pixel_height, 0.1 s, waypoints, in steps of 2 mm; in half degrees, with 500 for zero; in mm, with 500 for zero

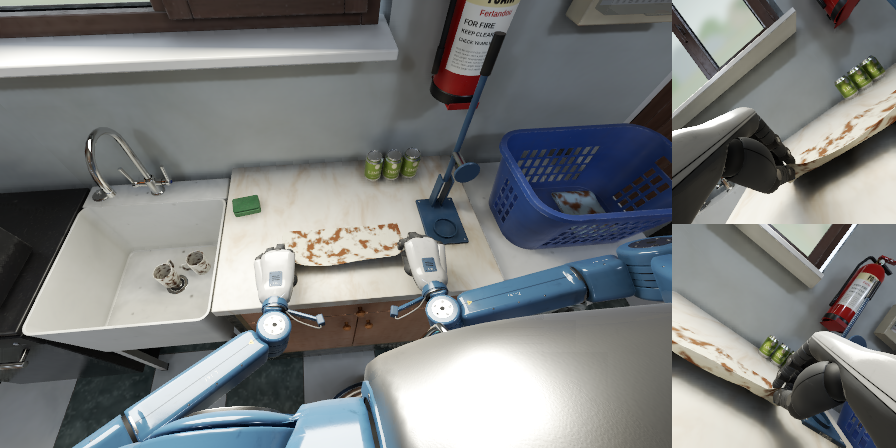R 220 832 472, -6 78 63, -6 -63 77, 0, tips 21 55 176, 32 74 178, 7 73 178, -18 70 173, -39 73 155. L -145 836 436, -5 78 63, 6 63 -78, 0, tips 21 -54 177, 31 -73 179, 6 -72 178, -18 -70 173, -39 -73 155. Camera 1791, 0 82 57, 100 0 0

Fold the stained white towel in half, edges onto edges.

R403254473508501500500t505537483i497481492m500489494r500500500l500501500 L288265471507500501500t505459482i497525490m501511495
